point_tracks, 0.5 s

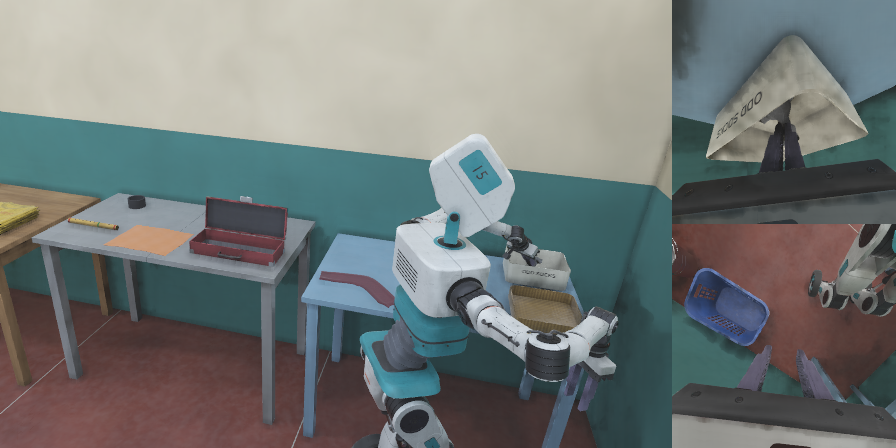R 669 486 1348, -5 91 41, -24 -40 88, 46. L 890 175 2215, 52 51 69, -61 -35 71, 4. Base. Camera 1895, 5 -91 -40
0: (586.5, 363.2, 1.299)
1: (583.4, 406.2, 1.319)
2: (567.4, 389.2, 1.377)
10: (523.1, 249.0, 2.133)
11: (527.3, 260.3, 2.224)
12: (532.0, 262.4, 2.207)
base: (0.000, 0.000, 0.000)

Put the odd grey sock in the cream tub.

0: (586.5, 363.3, 1.299)
1: (583.4, 406.3, 1.319)
2: (567.4, 389.2, 1.377)
10: (523.1, 249.8, 2.134)
11: (527.1, 261.0, 2.226)
12: (532.1, 263.3, 2.208)
